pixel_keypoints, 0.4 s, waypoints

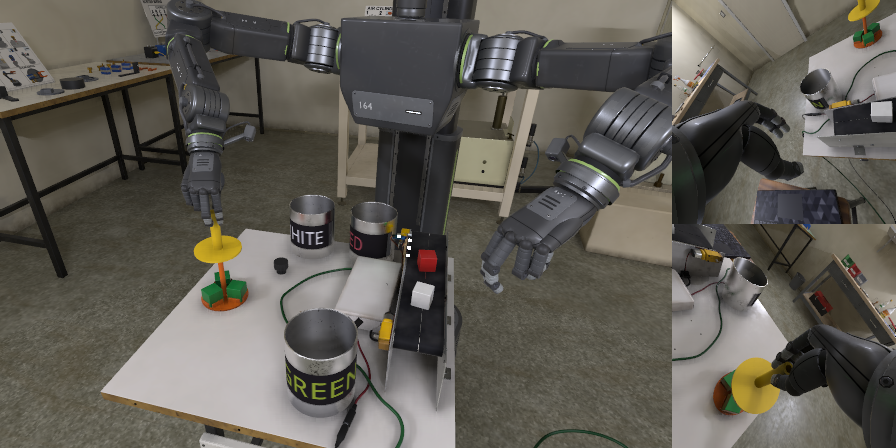R -218 -11 746, -2 88 48, 10 48 -87, 8, tips 12 27 104, 21 44 105, 4 50 105, -9 36 47, -18 35 43. L 216 63 499, -2 87 48, 93 -16 32, 44, tips 13 -11 104, 20 -68 106, 5 -68 105, -8 -34 55, -19 -34 49. Base. Camera 1196, 2 -87 -48

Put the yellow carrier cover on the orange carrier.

R372407512381496506380504515t501514495i498494497m500491496r500500500l501499501 L700441500696568501652585498t500501500i500500500r500500500l500500500 B500500500
